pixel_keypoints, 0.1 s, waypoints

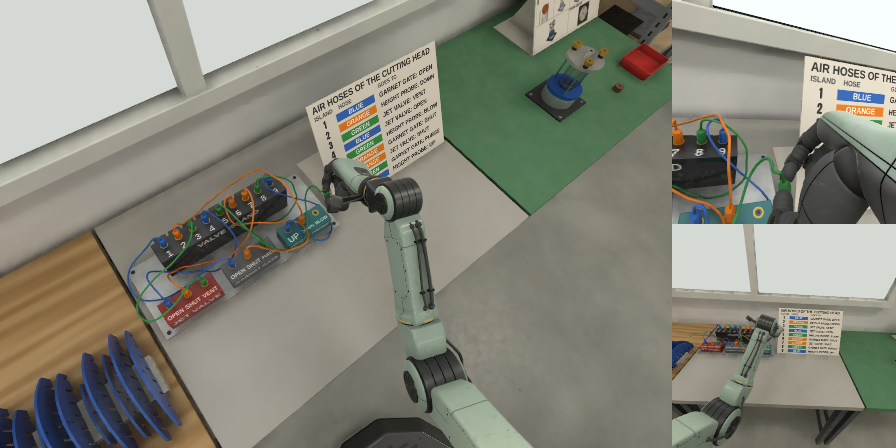R -22 -66 948, -45 40 79, -12 -91 40, 3, tips 22 39 129, 25 68 130, 8 54 76, -13 52 67. Base. Camera 948, 7 -47 -88

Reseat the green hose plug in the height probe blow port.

R508431550477468534477461532t501508497i501492496m500500499r500499501 B500500500
